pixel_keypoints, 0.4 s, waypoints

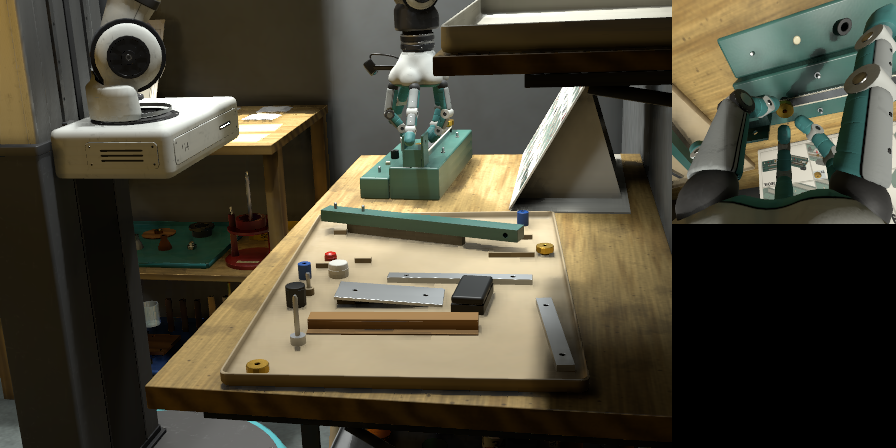R 152 -162 1676, 6 96 28, 100 -8 5, 29, tips 0 -23 146, 108 -35 134, 13 18 146, -13 18 147, -112 -36 130. Base. Camera 438, -6 -96 -29

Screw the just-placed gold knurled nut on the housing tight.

R581264500571366500595364500t500508500i506498494m497495500r494508501l499500499 B500500500
